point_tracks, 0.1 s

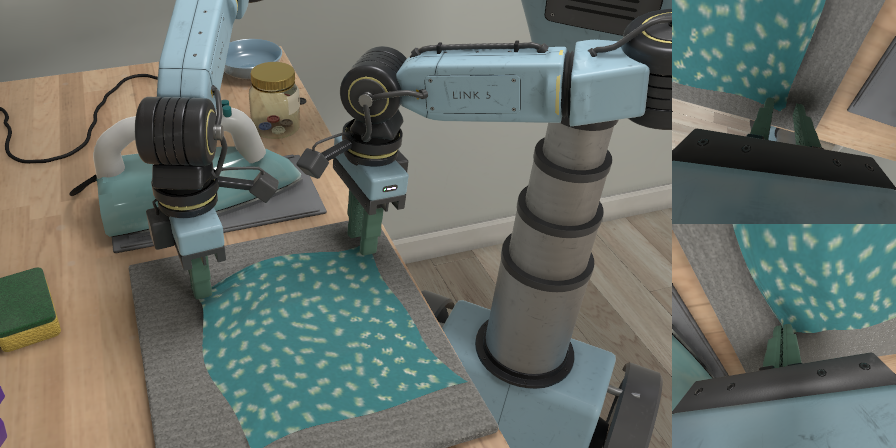R -160 72 849, 0 80 60, 38 56 -74, 1. L 34 16 913, -6 82 58, -38 -55 74, 28. Camera 618, 0 -78 -63
0: (187.4, 201.4, 0.777)
1: (197.8, 278.4, 0.857)
2: (202.0, 289.6, 0.841)
10: (369.4, 153.2, 0.844)
11: (353.8, 224.8, 0.931)
12: (369.2, 246.0, 0.895)

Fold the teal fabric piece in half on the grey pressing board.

0: (187.8, 203.4, 0.778)
1: (198.4, 280.6, 0.858)
2: (202.4, 291.1, 0.843)
10: (368.4, 157.7, 0.848)
11: (352.9, 228.6, 0.935)
12: (368.2, 249.8, 0.899)
